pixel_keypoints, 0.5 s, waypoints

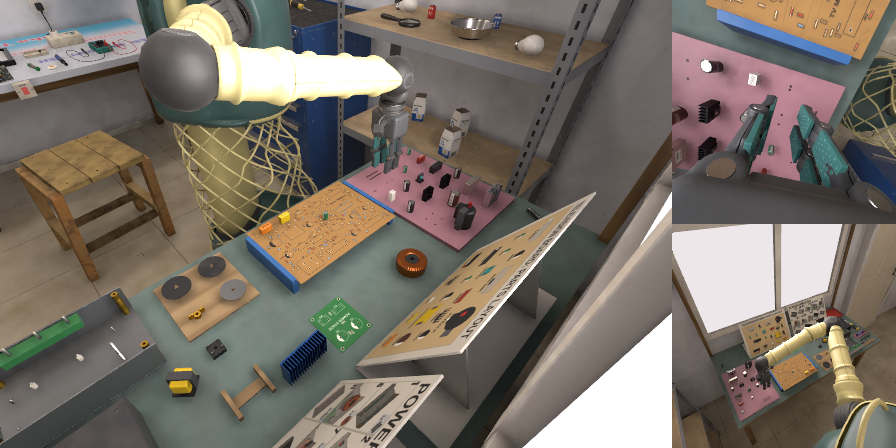R 136 -172 986, 0 74 67, -69 -49 54, 30. Base. Camera 629, 0 -74 -68

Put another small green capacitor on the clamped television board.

R570333550571395549560387544 B500500500
